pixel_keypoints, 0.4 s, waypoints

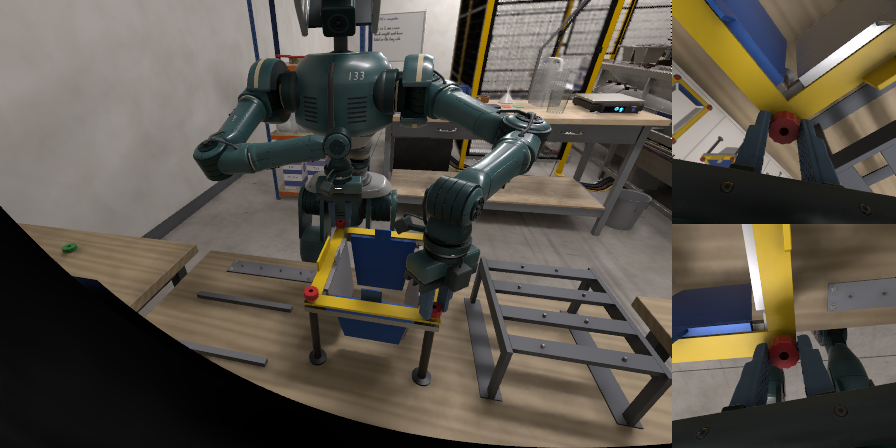R 12 -5 801, 4 86 51, -99 -2 10, 27. L 172 146 537, 3 86 51, 90 -25 36, 27. Base. Camera 613, -4 -86 -52

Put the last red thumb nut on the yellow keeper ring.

R502434502505500496501494508 L607541500603625480591622522 B500500500
